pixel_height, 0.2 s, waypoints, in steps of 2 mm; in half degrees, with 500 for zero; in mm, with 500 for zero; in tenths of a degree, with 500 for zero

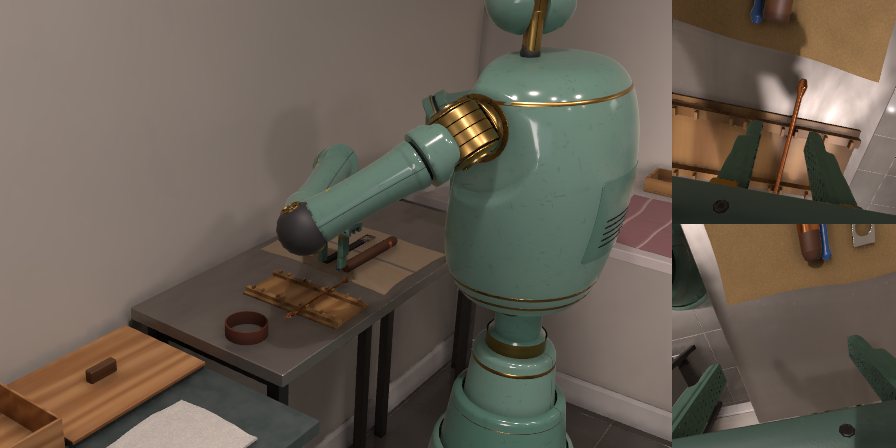R 255 746 1927, 0 100 0, -80 0 60, 110. L 16 790 1649, 0 100 0, 80 0 -59, 39. Base. Camera 1728, 1 40 92, 100 -3 0

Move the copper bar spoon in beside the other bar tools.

R432193491 L320266469499499500503 B500500500
